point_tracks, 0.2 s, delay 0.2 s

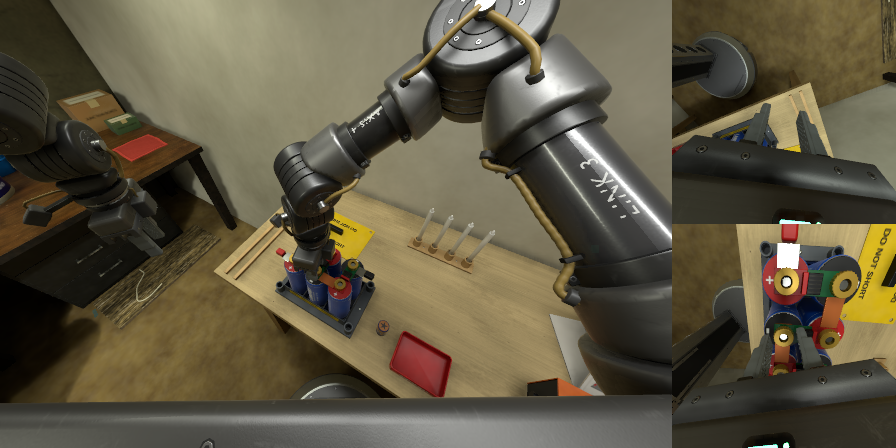R -49 108 547, 0 65 76, 26 -74 62, 35. L -374 37 464, 0 65 76, -39 -70 60, 37. Base. Camera 675, 0 -65 -76
0: (310.9, 237.8, 0.455)
1: (311.5, 277.0, 0.530)
2: (318.5, 257.7, 0.564)
10: (110.4, 198.2, 0.373)
11: (155.5, 230.8, 0.481)
12: (153.0, 251.6, 0.446)
base: (0.000, 0.000, 0.000)

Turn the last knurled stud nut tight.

0: (310.8, 237.9, 0.455)
1: (313.6, 270.7, 0.540)
2: (316.2, 263.6, 0.553)
10: (110.3, 198.2, 0.372)
11: (155.4, 230.8, 0.481)
12: (152.9, 251.6, 0.446)
